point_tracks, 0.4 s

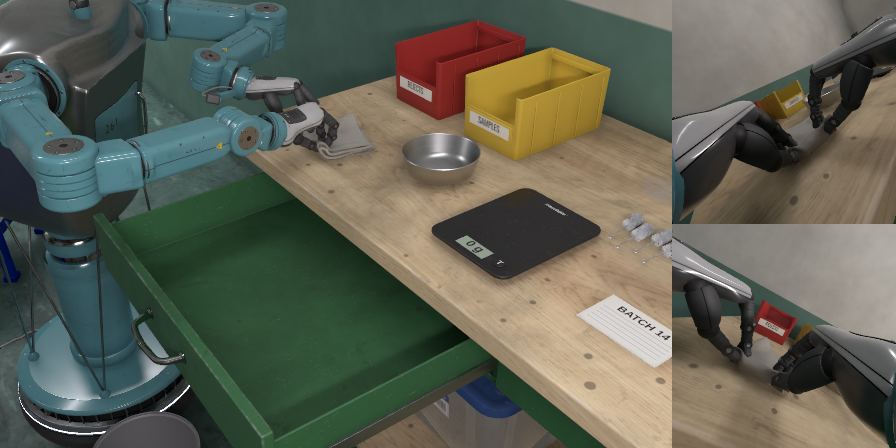R -33 -153 1447, 31 40 86, 75 -66 4, 4, tips 14 38 125, 21 56 127, 4 59 125. L -58 -189 1507, 55 81 21, -84 51 21, 3, tips 18 -36 125, 24 -52 126, 4 -56 124. Camera 846, -4 -84 -55
0: (294.4, 107.3, 1.343)
1: (312.5, 145.5, 1.446)
2: (322.3, 136.9, 1.447)
3: (0.014, 0.038, 0.125)
4: (0.021, 0.056, 0.127)
5: (0.004, 0.059, 0.125)
10: (270.7, 73.8, 1.483)
11: (300.4, 129.3, 1.510)
12: (310.1, 123.0, 1.505)
13: (0.018, -0.036, 0.125)
14: (0.024, -0.052, 0.126)
15: (0.004, -0.056, 0.124)

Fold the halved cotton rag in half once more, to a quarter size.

0: (290.7, 111.1, 1.345)
1: (309.8, 148.2, 1.448)
2: (317.8, 141.1, 1.449)
3: (0.017, 0.056, 0.118)
4: (0.020, 0.041, 0.120)
5: (0.004, 0.055, 0.123)
10: (267.3, 77.2, 1.484)
11: (297.6, 132.2, 1.511)
12: (306.1, 126.8, 1.507)
13: (0.017, -0.055, 0.118)
14: (0.020, -0.038, 0.120)
15: (0.004, -0.053, 0.123)
